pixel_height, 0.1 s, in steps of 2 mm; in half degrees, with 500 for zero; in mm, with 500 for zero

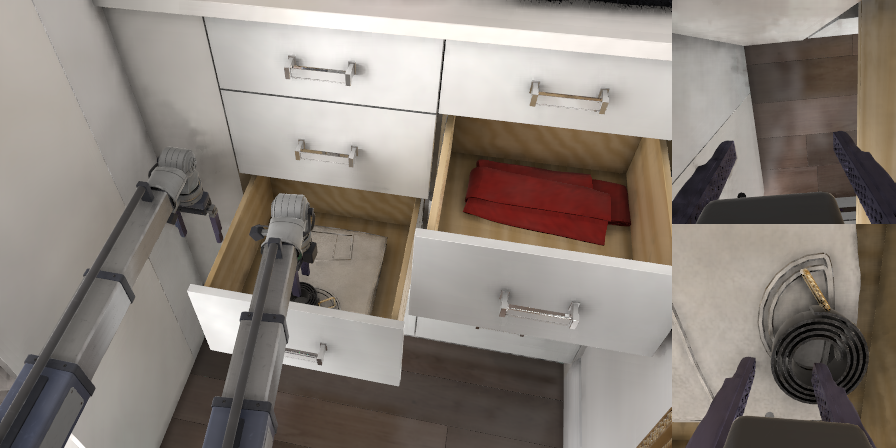R -128 1155 801, 0 100 0, -31 0 -95, 46. L -370 1155 941, 0 100 0, 97 0 -23, 80. Camera 1735, -3 77 64, 100 4 0

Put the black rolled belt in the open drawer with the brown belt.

R302281290 L200233290
